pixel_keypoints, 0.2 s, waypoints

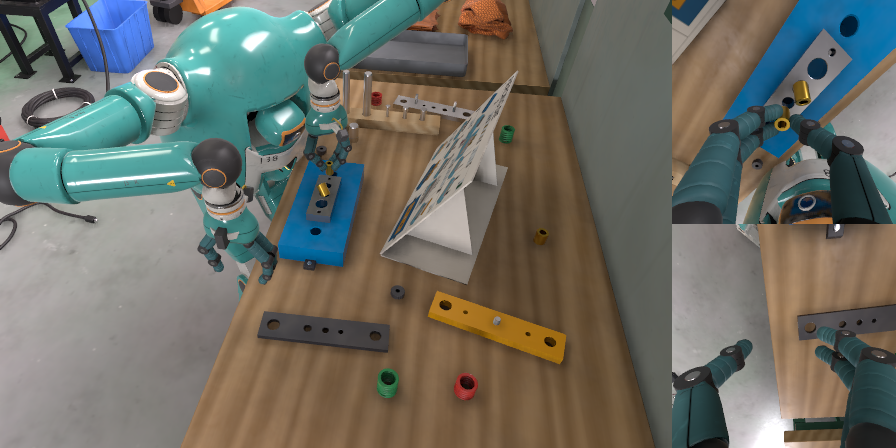R -168 79 841, 1 70 71, 98 14 -15, 69, tips 0 -44 146, 12 43 146, -12 42 146. L -16 -136 1057, 3 70 72, -91 32 -27, 7, tips 0 14 146, 12 -9 146, -12 -12 147. Base. Camera 784, -1 -70 -71

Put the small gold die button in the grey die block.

R393494499381559501431571499t500500500i500500500m500500500 L486348508484418508492415506t500491497i500505498m500510496 B499500500
